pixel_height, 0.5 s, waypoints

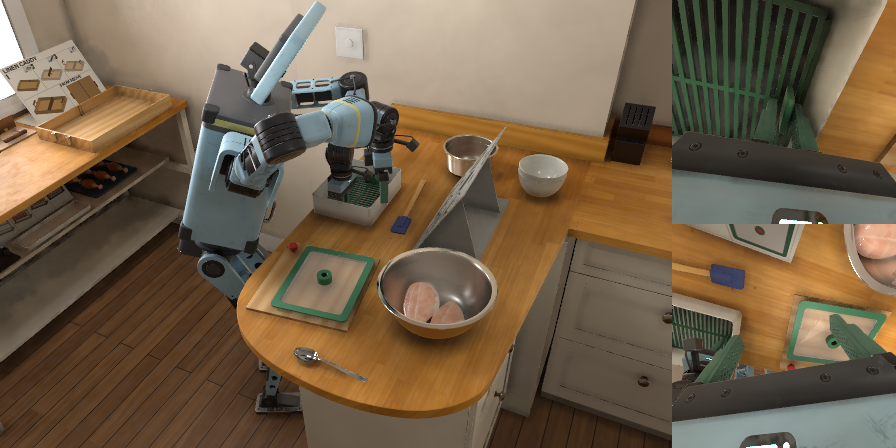R 76 867 1349, 0 100 0, 5 0 -100, 110. L -36 1075 1558, -1 100 1, -46 0 -89, 18. Base. Camera 1107, -3 59 81, 100 6 0

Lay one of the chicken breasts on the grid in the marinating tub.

R381186240 L342180113 B500500500
